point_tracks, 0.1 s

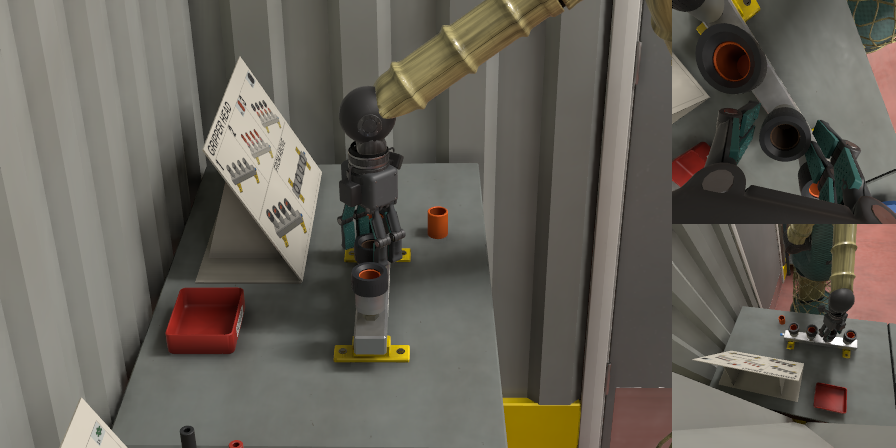R 57 36 1807, 4 87 49, 61 37 -71, 70. Camera 1918, -4 -87 -50
0: (368.4, 178.9, 1.748)
1: (353.3, 234.6, 1.838)
2: (388.2, 255.9, 1.775)

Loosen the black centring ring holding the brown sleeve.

0: (368.9, 178.4, 1.747)
1: (361.3, 238.7, 1.824)
2: (380.7, 250.5, 1.789)
